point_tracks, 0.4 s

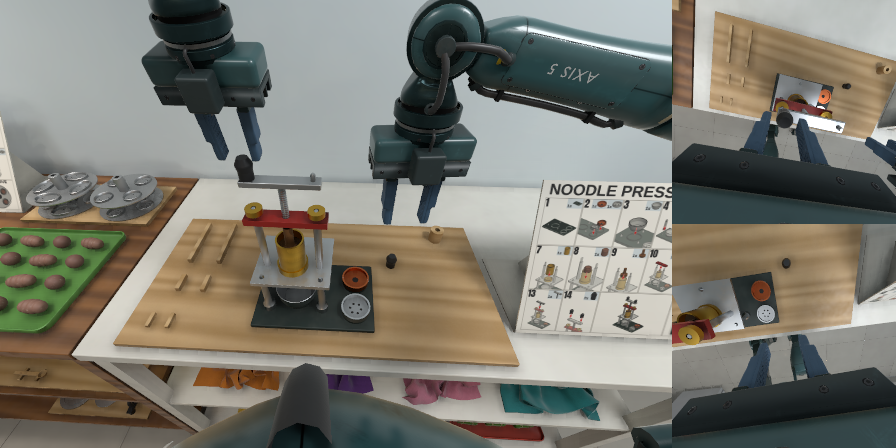R 98 -15 393, 1 74 67, 100 -3 3, 40. L -130 -99 370, 1 61 80, 100 4 -4, 36. Base. Camera 538, 0 -73 -68
0: (421.5, 130.7, 0.313)
1: (383.1, 213.1, 0.393)
2: (425.5, 211.7, 0.394)
10: (202.3, 48.8, 0.274)
11: (257.8, 149.0, 0.369)
12: (216.6, 147.8, 0.371)
base: (0.000, 0.000, 0.000)

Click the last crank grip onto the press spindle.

0: (410.7, 169.7, 0.410)
1: (381.1, 228.6, 0.491)
2: (416.0, 228.4, 0.491)
10: (126.7, 25.4, 0.257)
11: (202.7, 141.3, 0.345)
12: (158.9, 140.1, 0.347)
